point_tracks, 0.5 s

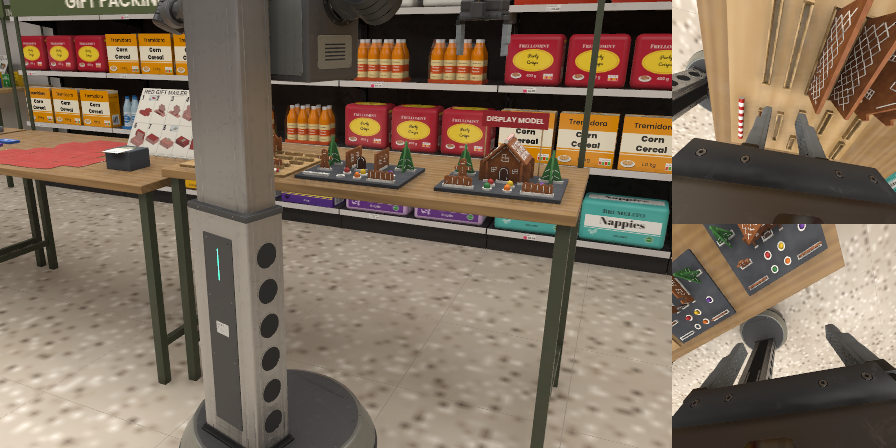R 366 -436 1477, 0 95 31, 76 20 -62, 110. L -290 -315 2021, 9 96 26, 43 -28 86, 34. Base. Camera 1285, 0 -95 -31
0: (484.2, -1.3, 1.440)
1: (457.5, 49.4, 1.517)
2: (504.9, 50.1, 1.437)
10: (246.3, 96.0, 1.990)
11: (255.1, 130.4, 2.045)
12: (246.4, 132.6, 1.998)
base: (0.000, 0.000, 0.000)

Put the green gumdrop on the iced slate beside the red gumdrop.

0: (484.2, -1.2, 1.441)
1: (457.6, 49.4, 1.517)
2: (505.0, 50.1, 1.437)
10: (217.4, 95.6, 2.046)
11: (225.0, 129.0, 2.105)
12: (216.0, 131.2, 2.058)
